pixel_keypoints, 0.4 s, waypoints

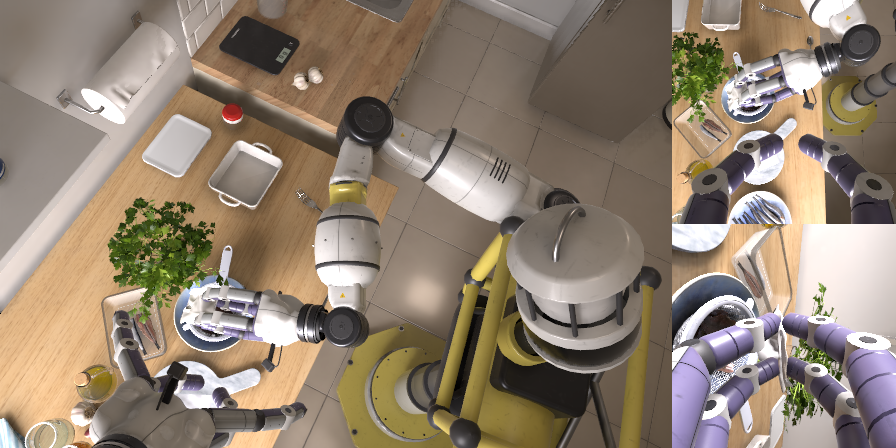R -296 203 1141, -95 -6 31, -25 -44 -86, 0, tips 30 -15 236, 29 11 236, -29 10 236, -29 -16 236. L -212 249 805, 15 -15 98, 90 44 -8, 202, tips 29 158 208, 29 -164 206, -29 -13 234, -29 31 234. Camera 1295, 11 -39 -91

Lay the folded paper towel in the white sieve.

R415636509375630515370626516t500514494i500482492m500482492r500517493 L337779500m500499500r500501501
